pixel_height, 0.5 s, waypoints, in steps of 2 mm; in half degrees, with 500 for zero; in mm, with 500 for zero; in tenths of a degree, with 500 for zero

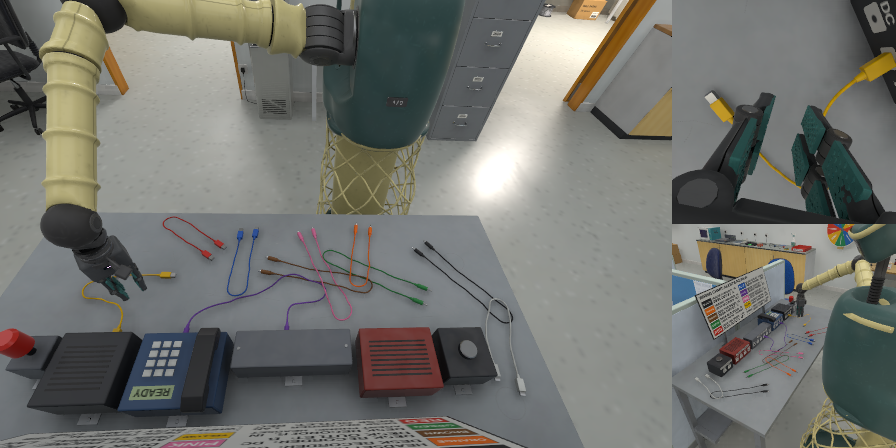R -468 694 361, 0 100 0, -75 0 -66, 29. Base. Camera 1593, 5 77 64, 100 -6 0

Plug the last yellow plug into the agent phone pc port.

R146267445500430500501 B500500500
